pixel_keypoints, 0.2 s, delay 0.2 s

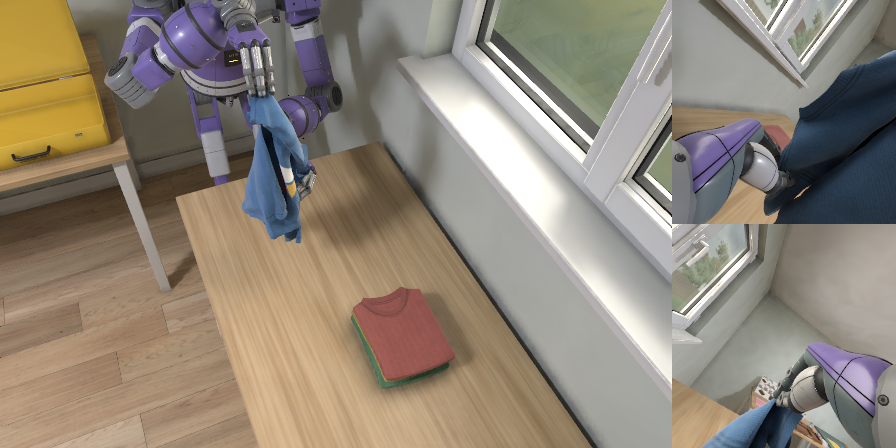R -132 -258 1061, 19 97 11, 24 7 -97, 0, tips 14 45 124, 22 50 126, 3 52 127, -13 47 121. L -108 -68 1356, -25 90 -35, -97 -22 13, 0, tips 16 -38 125, 21 -52 126, 7 -50 125, -12 -47 122. Base. Camera 2013, 3 -63 -77

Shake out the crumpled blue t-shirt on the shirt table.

R394221505409316509410314509t507536479i496477488m502486492r500500500 L468394500t504460478i498525487m498510494r500500500 B500500500
